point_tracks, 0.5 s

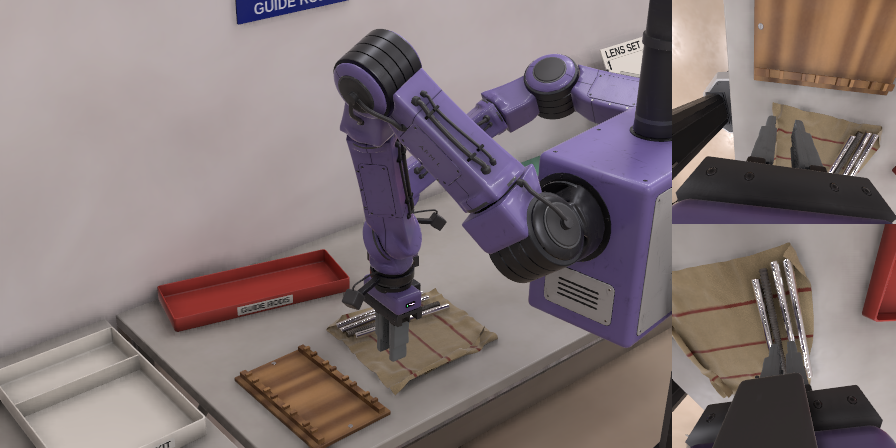R 105 128 1828, 3 89 46, -51 -38 77, 11. L 91 201 1631, 2 88 47, -55 -38 74, 24. Base. Camera 1815, -2 -89 -46
0: (391.9, 234.9, 1.773)
1: (397.0, 296.5, 1.816)
2: (387.5, 289.1, 1.840)
10: (391.1, 283.3, 1.575)
11: (382.9, 339.7, 1.647)
12: (398.7, 352.4, 1.615)
base: (0.000, 0.000, 0.000)

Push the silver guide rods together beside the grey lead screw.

0: (384.3, 238.8, 1.787)
1: (388.4, 299.1, 1.833)
2: (380.5, 292.8, 1.853)
10: (391.3, 283.4, 1.575)
11: (383.1, 339.9, 1.647)
12: (398.9, 352.6, 1.615)
